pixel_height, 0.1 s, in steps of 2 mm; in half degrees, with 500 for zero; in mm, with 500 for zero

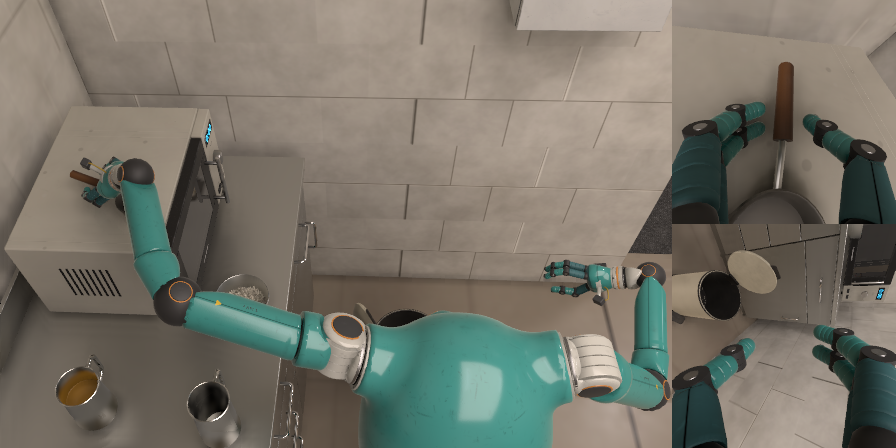R 550 1444 943, -87 43 24, -41 -90 11, 59, tips 0 -39 146, 12 38 147, -12 38 147. L -593 1099 1013, -65 60 47, 38 -29 88, 39, tips 0 29 145, 12 -27 146, -12 -28 146. Camera 2309, -2 78 62, 100 3 0

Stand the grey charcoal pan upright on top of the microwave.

R553280433500500500501t500500500i500500500m500500500 L097181606500500500501t500500500i500500500m500499500
